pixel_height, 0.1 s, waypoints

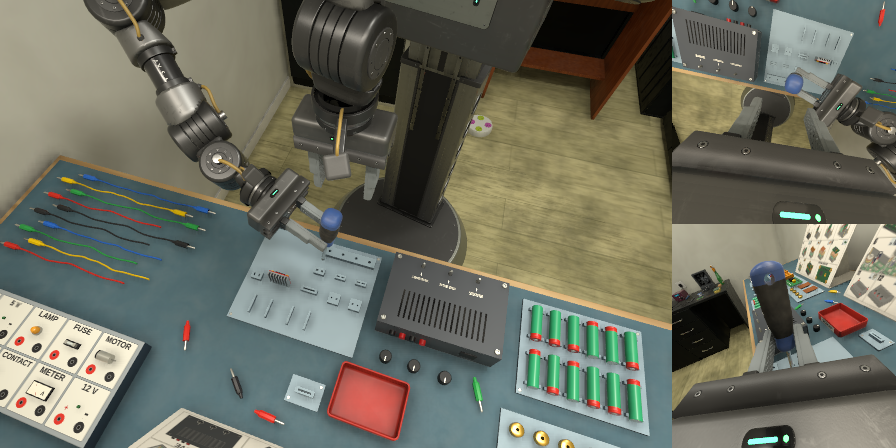R -25 553 319, 82 23 -53, -55 4 -83, 27. L 5 417 323, 0 100 0, -95 0 32, 60. Base. Camera 719, -1 85 53, 100 2 0

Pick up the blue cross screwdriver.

R333233168495492495474 L343182302500500500500 B500500500
